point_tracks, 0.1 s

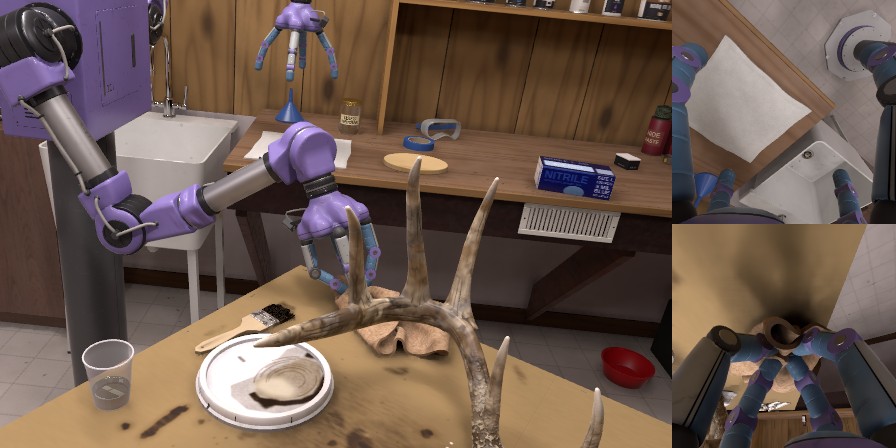R 34 115 1089, 32 94 9, 94 -33 8, 13, tips 0 -18 177, 19 3 177, 0 15 178, -15 -1 178. L -113 -445 1676, -9 91 41, -10 40 -91, 195, tips 0 110 179, 110 0 179, 0 -110 179, -110 0 179. Camera 583, 9 -91 -41
0: (332.9, 224.2, 1.078)
1: (345.1, 287.8, 1.088)
2: (361.7, 281.9, 1.091)
3: (0.000, -0.018, 0.177)
4: (0.019, 0.003, 0.177)
5: (0.000, 0.015, 0.178)
6: (-0.015, -0.001, 0.178)
10: (298.4, 24.4, 1.627)
11: (289.3, 74.3, 1.577)
12: (301.2, 62.7, 1.774)
13: (0.000, 0.110, 0.179)
14: (0.110, 0.000, 0.179)
15: (0.000, -0.110, 0.179)
16: (-0.110, 0.000, 0.179)

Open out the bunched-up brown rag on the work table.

0: (333.0, 223.3, 1.077)
1: (334.9, 290.5, 1.086)
2: (372.0, 277.3, 1.092)
3: (0.000, -0.039, 0.179)
4: (0.039, -0.001, 0.179)
5: (0.000, 0.039, 0.179)
6: (-0.039, 0.000, 0.179)
10: (298.4, 24.4, 1.627)
11: (289.3, 74.4, 1.578)
12: (301.3, 62.7, 1.774)
